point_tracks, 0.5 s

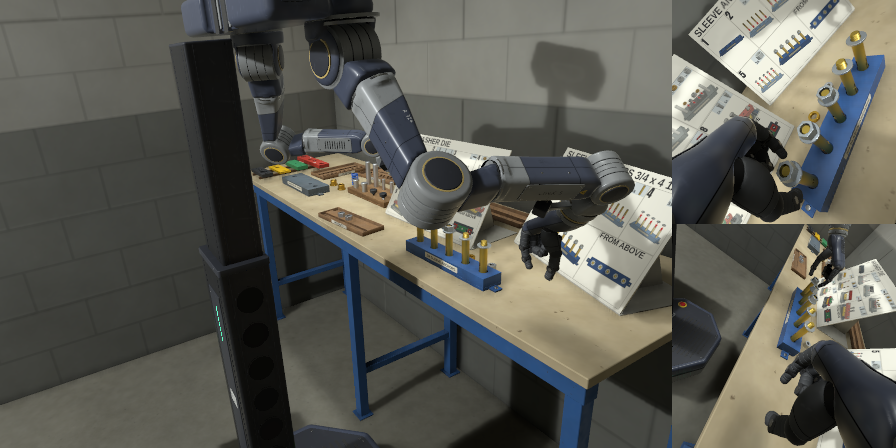R 400 87 950, 9 93 35, -36 -30 88, 23, tips 16 20 124, 15 73 125, 7 43 74, -10 41 66, -21 39 60. L 235 -30 1364, 8 93 35, -99 4 12, 25, tips 15 -19 124, 15 -75 125, 7 -43 74, -10 -40 66, -21 -39 59. Base. Camera 595, -8 -93 -35
0: (541.7, 209.8, 0.908)
1: (545.9, 271.4, 0.931)
2: (530.0, 263.0, 0.969)
3: (0.016, 0.020, 0.124)
4: (0.015, 0.073, 0.125)
5: (0.007, 0.043, 0.074)
6: (-0.010, 0.041, 0.066)
7: (-0.021, 0.039, 0.060)
10: (417.2, 171.1, 1.322)
11: (410.1, 212.6, 1.367)
12: (426.2, 211.9, 1.361)
13: (0.015, -0.019, 0.124)
14: (0.015, -0.075, 0.125)
15: (0.007, -0.043, 0.074)
16: (-0.010, -0.040, 0.066)
17: (-0.021, -0.039, 0.059)
base: (0.000, 0.000, 0.000)

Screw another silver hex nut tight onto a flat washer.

0: (542.1, 210.2, 0.907)
1: (546.3, 271.8, 0.930)
2: (530.4, 263.5, 0.968)
10: (417.3, 171.2, 1.323)
11: (413.6, 214.0, 1.356)
12: (422.8, 210.4, 1.377)
13: (0.015, -0.023, 0.124)
14: (0.015, -0.071, 0.125)
15: (0.006, -0.043, 0.074)
16: (-0.011, -0.040, 0.066)
17: (-0.021, -0.039, 0.060)
